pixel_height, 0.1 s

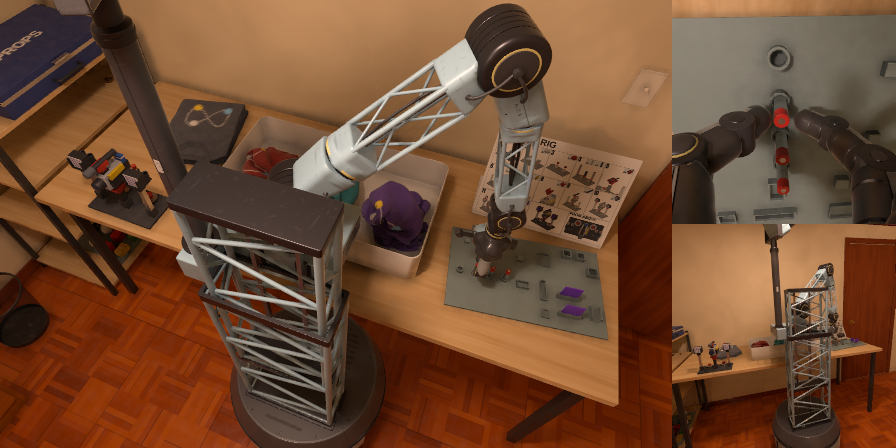R 435 1117 710, 2 100 6, 30 -7 95, 20, tips 0 -24 175, 30 122 160, 0 20 177, -30 123 159. Base. Camera 1181, 0 79 61, 100 0 0

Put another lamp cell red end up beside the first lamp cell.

R478263061500500500504t500499501i500503497m500503501r500502498 B500500500
